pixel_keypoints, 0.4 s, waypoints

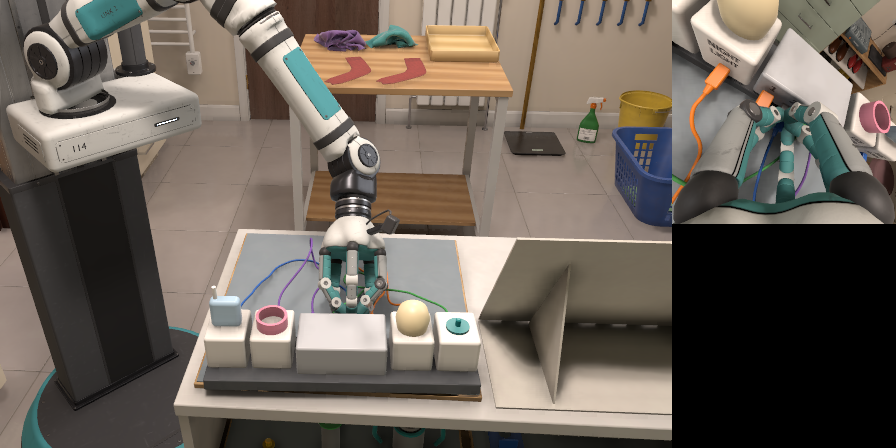R 25 136 999, -2 95 -30, -94 8 33, 9, tips 0 -11 144, 8 -2 143, 4 8 143, -6 16 145, -13 -10 144. Base. Camera 1560, 0 -85 -53

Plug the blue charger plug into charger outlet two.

R516518501521627502509628499t500505498i492502495m497492495r503487494l510510494 B500500500
